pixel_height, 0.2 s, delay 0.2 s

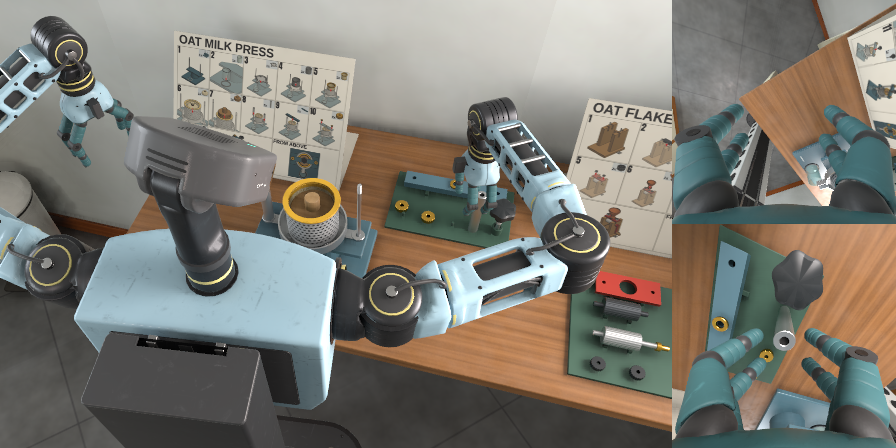R 262 966 790, 0 100 0, 13 0 -99, 42, tips 19 -29 131, 19 29 131, -19 28 131, -19 -29 131. L -455 813 814, 0 100 0, 71 0 70, 84, tips 18 50 131, 19 -50 131, -19 -50 131, -19 50 131. Base. Camera 1083, -1 80 60, 100 2 0

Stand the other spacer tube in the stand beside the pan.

R471197117500500500478t500511500i500489500m500489500r500512500 L103140270500500500499t500500500i500500501m500500500r500500500 B500500500
